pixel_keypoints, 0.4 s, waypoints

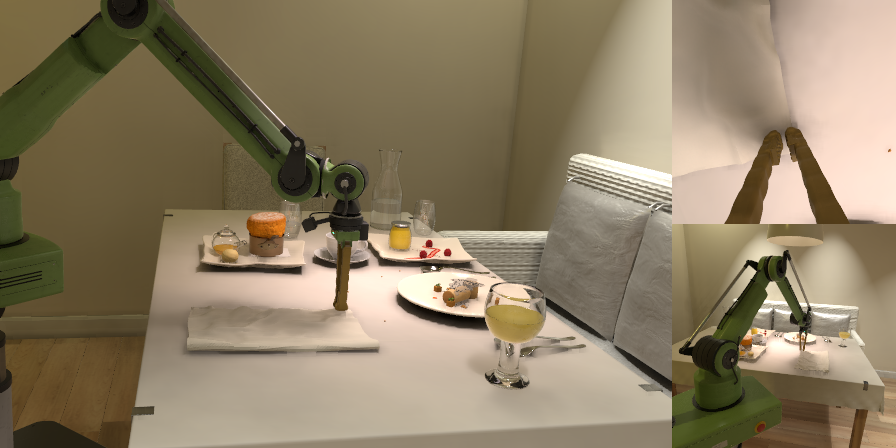R 10 161 1446, -6 97 22, -21 -23 95, 4. Camera 499, 6 -97 -22

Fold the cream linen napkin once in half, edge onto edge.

R494492489494583478489570500
